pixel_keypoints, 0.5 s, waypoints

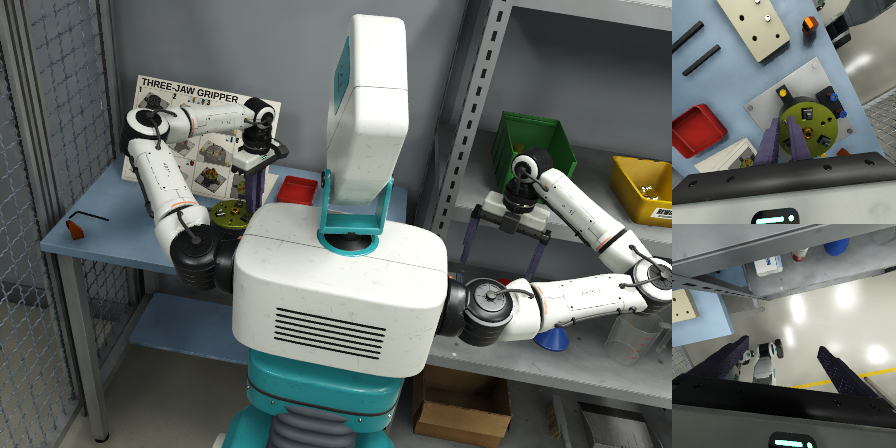R 349 95 1297, -12 81 58, 87 36 -32, 128. L -211 -48 1521, -12 81 58, -53 44 -72, 16. Base. Camera 969, 12 -81 -58

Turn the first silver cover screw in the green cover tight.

R673497500 L419411500417474504419467497 B500500500
